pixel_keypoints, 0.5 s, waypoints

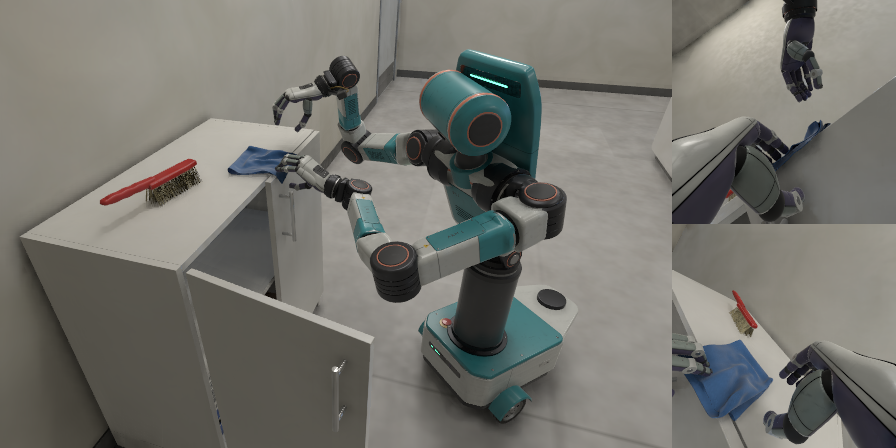R -142 -295 1310, -39 82 42, -89 -23 -38, 48, tips 15 16 122, 21 79 123, 4 79 123, -12 79 119, -27 81 107. L -136 -140 1265, -81 16 56, 40 86 33, 49, tips 15 -15 122, 21 -80 123, 4 -79 123, -13 -79 119, -28 -80 107. Camera 1350, 0 -84 -54

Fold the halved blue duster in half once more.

R466292499463356500438343497t500500500r500500500l500500500 L485406496455434494447409498t500494500i500510500m500512500r500510500l500510502
